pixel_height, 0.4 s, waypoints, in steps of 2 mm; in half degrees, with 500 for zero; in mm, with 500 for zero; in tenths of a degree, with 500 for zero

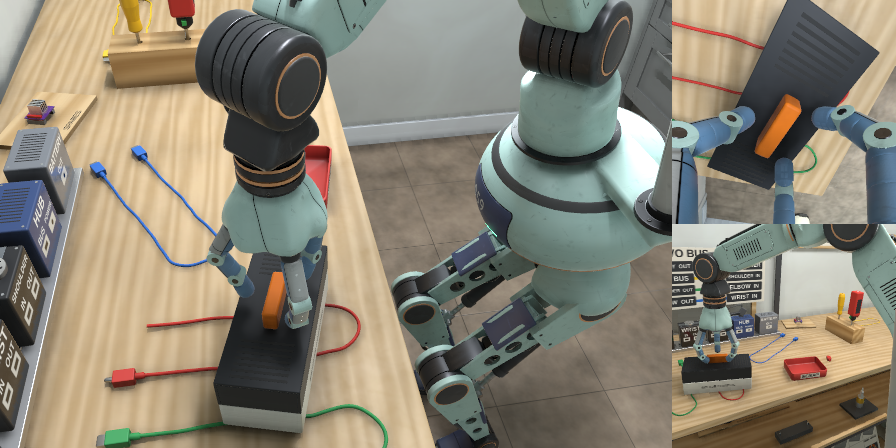R -55 484 411, 0 100 0, 99 0 -12, 55, tips 0 -36 146, 31 18 147, -30 18 147. Base. Camera 1444, 0 69 72, 100 0 0

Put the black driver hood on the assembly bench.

R281295474500501500479t500512498i486492497m514492497
